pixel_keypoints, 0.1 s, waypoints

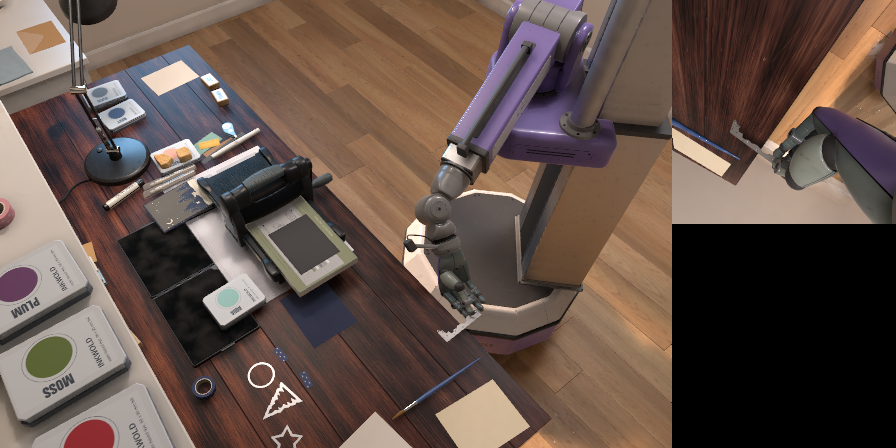R 282 186 1220, 42 71 -56, 0 61 79, 0, tips 16 42 121, 22 53 121, 4 51 123, -12 48 119, -28 50 106. Camera 1084, -1 -62 -78

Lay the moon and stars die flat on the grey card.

R610559467643623471639631477t501514494i499491497m500493497r500500500
